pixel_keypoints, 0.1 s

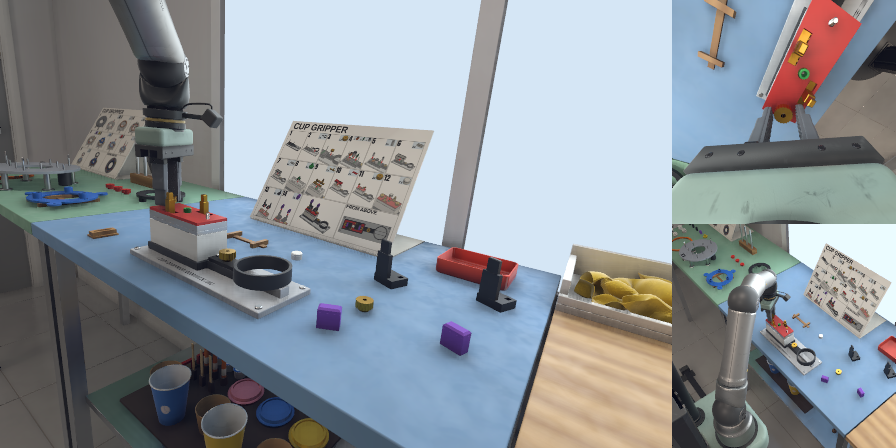R -306 -50 657, -9 97 25, -7 24 -97, 33. Base. Camera 246, 8 -97 -25

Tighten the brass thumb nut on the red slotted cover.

R330357500334453497332462503 B500500500
